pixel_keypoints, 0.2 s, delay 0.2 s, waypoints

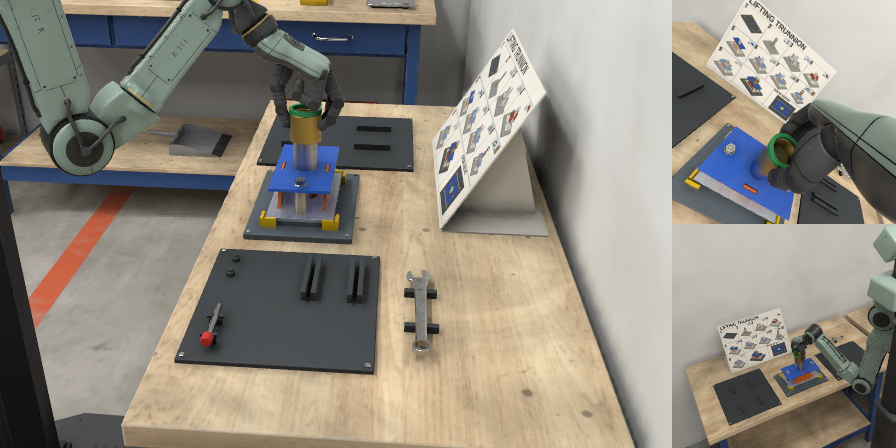R -53 -188 1369, 1 88 48, 100 3 -7, 46, tips 19 22 149, 31 88 150, 7 86 150, -13 51 68. Base. Camera 1512, 1 -88 -47

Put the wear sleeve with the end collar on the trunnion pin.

R467280516456376515485377516t503525495i499488498m500489497r500499500 B500500500
